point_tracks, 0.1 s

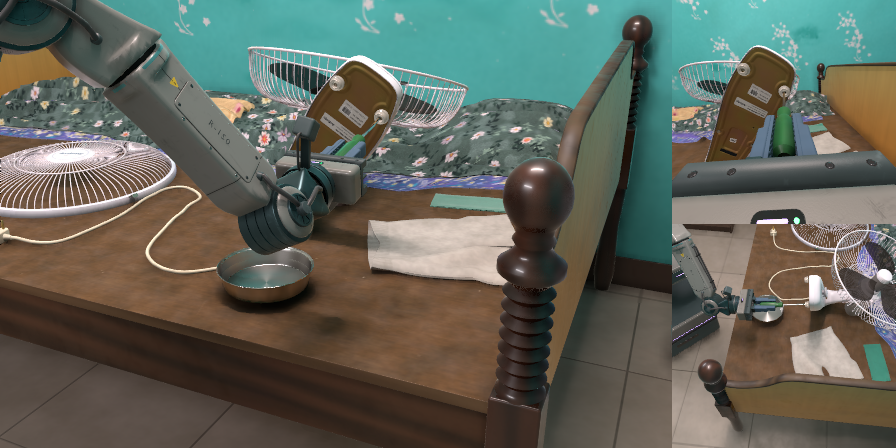R 19 -105 1013, 40 -45 80, 92 15 -38, 20. Camera 1007, -2 -92 -39
0: (312.5, 183.2, 0.917)
1: (335.6, 147.5, 1.021)
2: (361.6, 150.5, 1.006)

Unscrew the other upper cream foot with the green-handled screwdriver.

0: (312.5, 184.8, 0.914)
1: (341.6, 149.5, 1.014)
2: (354.7, 151.0, 1.006)
